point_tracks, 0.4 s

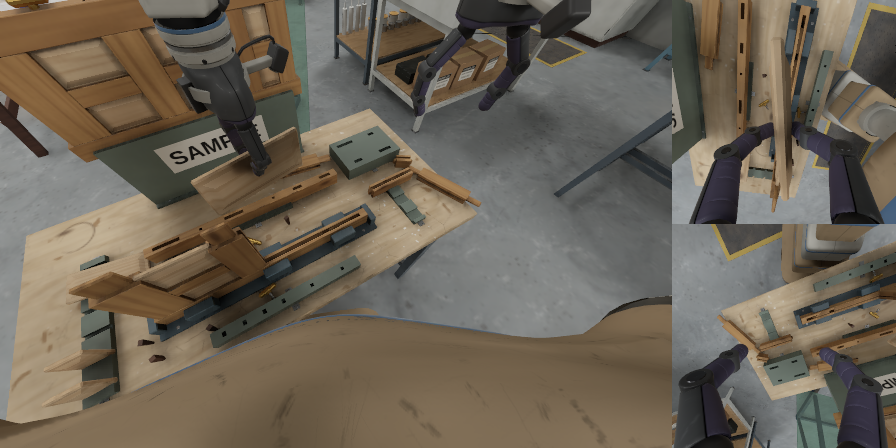R 172 -175 324, 0 47 88, -99 11 -6, 84, tips 0 -50 146, 0 50 147. L -129 -95 348, -2 48 88, 66 66 -35, 13, tips 0 14 145, 0 -16 146. Base. Camera 609, 0 -48 -87
0: (511.8, -13.9, 0.218)
1: (487.5, 99.6, 0.328)
2: (418.8, 105.1, 0.321)
3: (0.000, -0.050, 0.146)
4: (0.000, 0.050, 0.147)
10: (217.6, 81.6, 0.243)
11: (257.4, 167.7, 0.342)
12: (246.1, 155.7, 0.353)
13: (0.000, 0.014, 0.145)
14: (0.000, -0.016, 0.146)
base: (0.000, 0.000, 0.000)

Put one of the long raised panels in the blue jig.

0: (511.4, -13.8, 0.218)
1: (487.2, 99.6, 0.328)
2: (418.5, 105.0, 0.321)
10: (272.4, 155.2, 0.334)
11: (289.0, 204.6, 0.435)
12: (284.7, 197.3, 0.444)
13: (0.000, -0.011, 0.131)
14: (0.000, 0.022, 0.123)
